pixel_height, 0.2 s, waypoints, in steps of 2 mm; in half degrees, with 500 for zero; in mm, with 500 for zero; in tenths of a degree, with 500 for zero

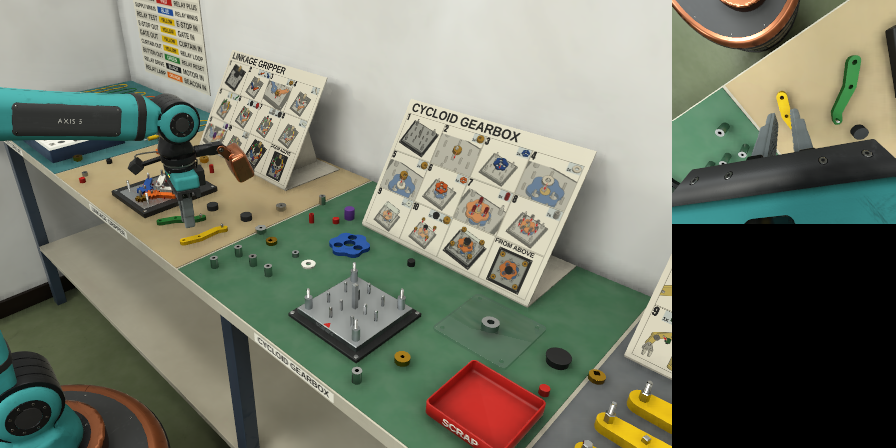R -319 590 1045, 0 100 0, -45 0 89, 19. Base. Camera 1498, 0 50 87, 100 0 0

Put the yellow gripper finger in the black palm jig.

R187219453500500500500
